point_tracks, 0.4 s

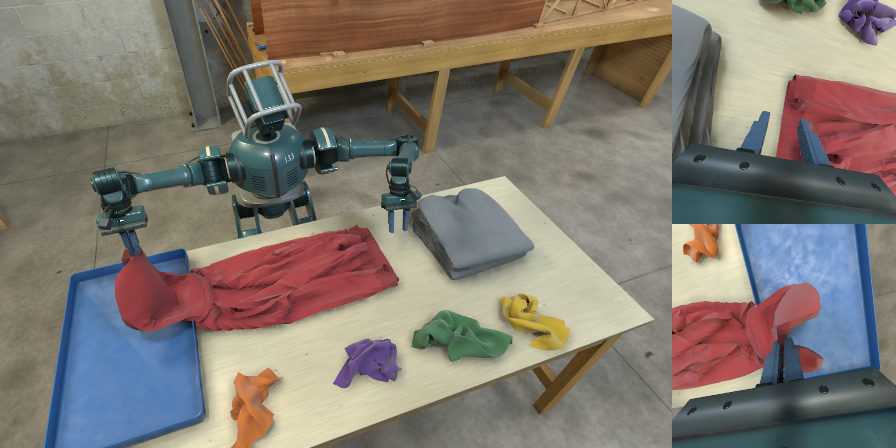R -556 73 1119, 8 86 50, -95 22 -23, 4. L 212 14 1381, 2 94 33, -95 12 -28, 40. Base. Camera 1938, 0 -71 -70
0: (118.8, 211.3, 1.059)
1: (138.3, 248.3, 1.122)
2: (129.0, 250.4, 1.116)
10: (398.3, 192.9, 1.342)
11: (389.2, 228.0, 1.373)
12: (405.2, 225.9, 1.390)
base: (0.000, 0.000, 0.000)

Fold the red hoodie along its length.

0: (142.8, 203.0, 1.067)
1: (160.3, 240.3, 1.129)
2: (152.8, 242.0, 1.125)
10: (398.3, 193.0, 1.343)
11: (389.2, 228.2, 1.373)
12: (405.2, 226.0, 1.390)
